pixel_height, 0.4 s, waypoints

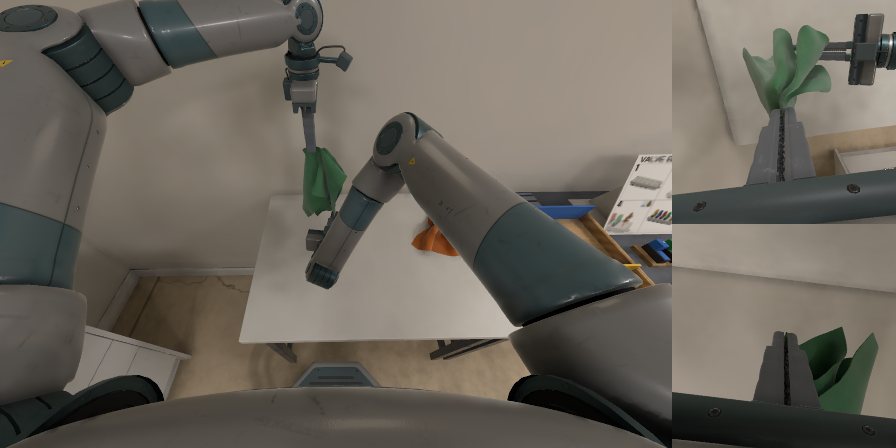R -3 591 493, 12 29 95, -99 0 12, 2. L -66 344 527, 0 100 0, 2 0 -100, 3. Base. Head 0 52. Camera 715, 0 79 61, 100 0 0

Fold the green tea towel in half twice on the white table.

R334214129498504505498 L310145371500500500499 B500500500 E500500
